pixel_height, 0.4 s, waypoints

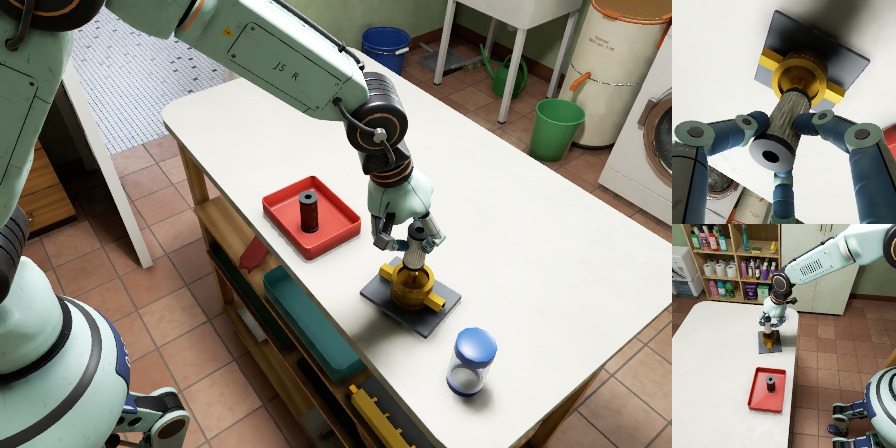R 118 574 536, 31 95 7, -65 15 74, 27, tips 0 -23 146, 16 9 145, -21 11 146. Camera 720, 0 71 70, 100 1 0

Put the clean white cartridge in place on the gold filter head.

R414243138499501500485t499515493i486493493m518486489
